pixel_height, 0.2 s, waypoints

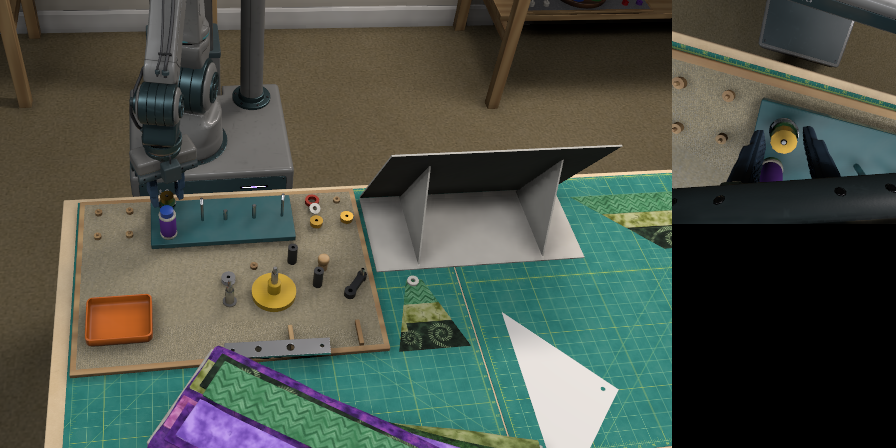R -217 1155 1083, 0 100 0, 87 0 49, 38. Base. Camera 1223, 7 74 67, 100 -9 0

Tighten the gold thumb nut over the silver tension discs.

R166195068500501500501 B500500500
